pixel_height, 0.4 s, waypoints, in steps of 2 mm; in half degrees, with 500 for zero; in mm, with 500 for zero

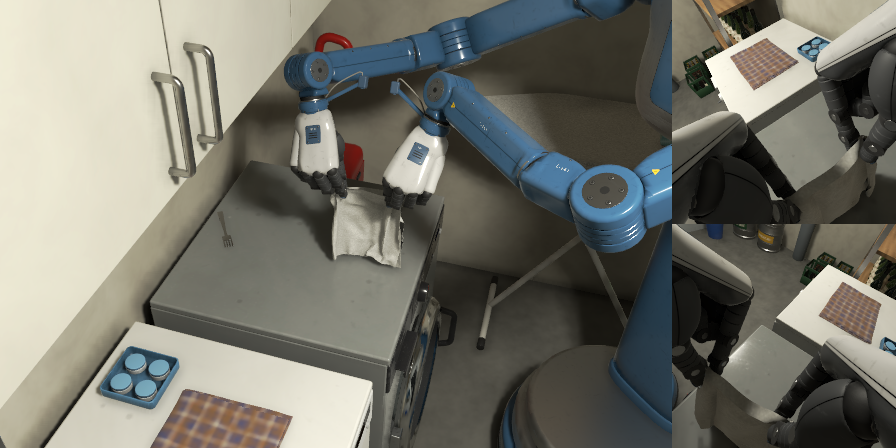R 12 989 1314, 28 94 18, -14 23 -96, 0, tips 20 54 178, 24 74 179, 9 65 88, -14 62 79, -31 60 72. L 126 990 1275, -12 95 30, 45 -22 86, 0, tips 18 -52 178, 24 -72 178, 9 -64 89, -14 -61 79, -31 -60 71. Camera 2044, 0 64 77, 100 0 0

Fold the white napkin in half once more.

R337202519500500500501t503516495i503483494m500500500r499500500l501500500 L388213518501500500501t504482494i502515494m500500500r500499500l500500500
